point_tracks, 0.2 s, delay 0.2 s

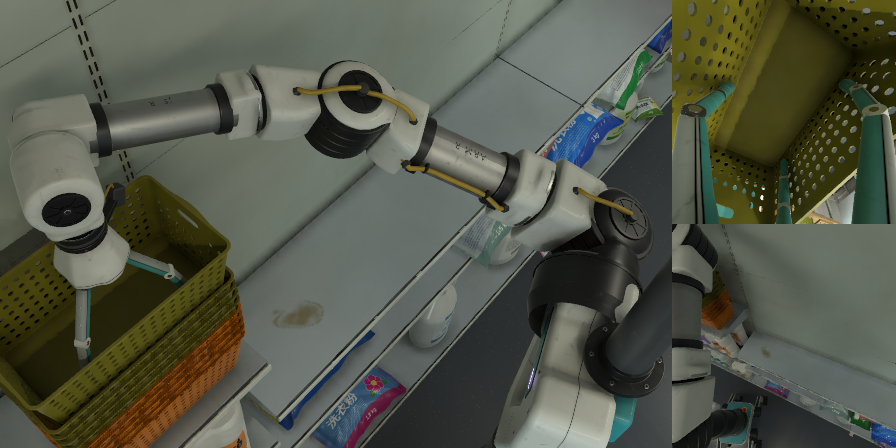R -287 125 970, -2 57 82, 74 56 -37, 175, tips 0 -89 201, 84 49 199, -84 48 199. Base. Camera 1443, 2 -57 -82
0: (98.8, 270.5, 0.871)
1: (76.6, 273.9, 1.006)
2: (168.8, 362.5, 0.934)
3: (0.000, -0.089, 0.201)
4: (0.084, 0.049, 0.199)
5: (-0.084, 0.048, 0.199)
base: (0.000, 0.000, 0.000)

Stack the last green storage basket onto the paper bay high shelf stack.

0: (107.7, 290.1, 0.908)
1: (85.0, 290.9, 1.043)
2: (174.3, 377.5, 0.971)
3: (0.000, -0.117, 0.190)
4: (0.089, 0.065, 0.194)
5: (-0.093, 0.069, 0.190)
